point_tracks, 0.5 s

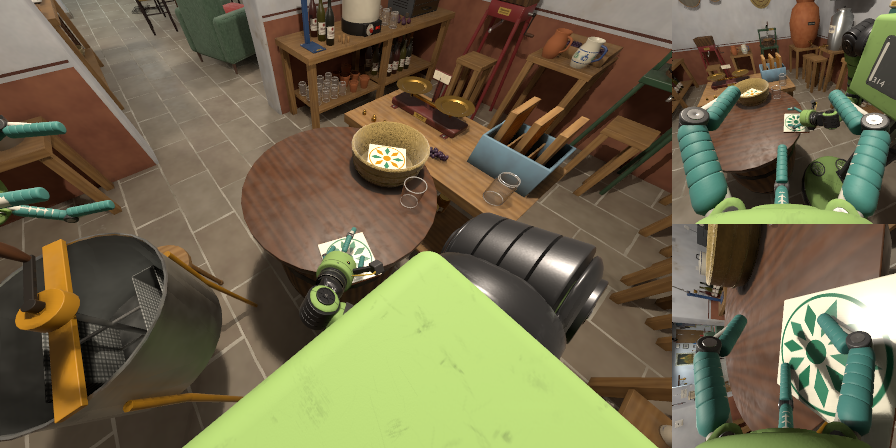R 38 59 628, 30 -43 85, 72 69 9, 89. L -305 -57 270, 93 -24 28, 36 46 -81, 102. Camera 597, 0 -55 -83
0: (335.7, 271.2, 0.526)
1: (334.5, 231.1, 0.623)
2: (363.0, 258.0, 0.633)
10: (-67.0, 196.8, 0.237)
11: (42.2, 193.8, 0.221)
12: (100.7, 162.2, 0.320)

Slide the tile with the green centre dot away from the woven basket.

0: (336.0, 281.3, 0.517)
1: (337.5, 239.8, 0.616)
2: (365.4, 268.6, 0.621)
10: (-66.4, 196.5, 0.237)
11: (43.0, 193.4, 0.222)
12: (101.1, 162.1, 0.320)
